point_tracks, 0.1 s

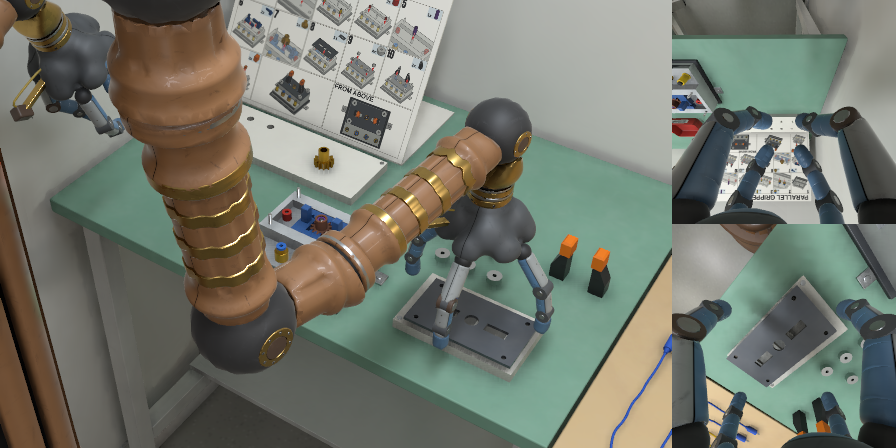R 197 97 1447, -1 75 66, 55 -55 63, 181, tips 0 -101 179, 101 0 179, 0 100 179, -101 0 179. L -335 -181 1542, 26 41 87, -94 33 12, 50, tips 0 35 179, 35 0 179, 0 -35 179, -34 0 179. Base. Camera 1102, 0 -75 -66
0: (483.6, 228.3, 1.367)
1: (440.3, 335.8, 1.384)
2: (506.8, 251.2, 1.510)
3: (0.000, -0.101, 0.179)
4: (0.101, 0.000, 0.179)
5: (0.000, 0.100, 0.179)
6: (-0.101, 0.000, 0.179)
10: (73.5, 58.3, 1.437)
11: (90.8, 110.2, 1.546)
12: (133.0, 94.3, 1.537)
13: (0.000, 0.035, 0.179)
14: (0.035, 0.000, 0.179)
15: (0.000, -0.035, 0.179)
16: (-0.034, 0.000, 0.179)
base: (0.000, 0.000, 0.000)

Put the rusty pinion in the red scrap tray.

0: (480.4, 211.8, 1.355)
1: (442.4, 316.8, 1.377)
2: (498.8, 239.7, 1.493)
3: (0.000, -0.091, 0.179)
4: (0.090, 0.000, 0.179)
5: (0.000, 0.088, 0.179)
6: (-0.090, 0.000, 0.179)
10: (73.4, 58.3, 1.437)
11: (90.9, 110.2, 1.546)
12: (132.8, 94.5, 1.537)
13: (0.000, 0.034, 0.178)
14: (0.035, 0.000, 0.178)
15: (0.000, -0.034, 0.178)
16: (-0.034, 0.000, 0.178)
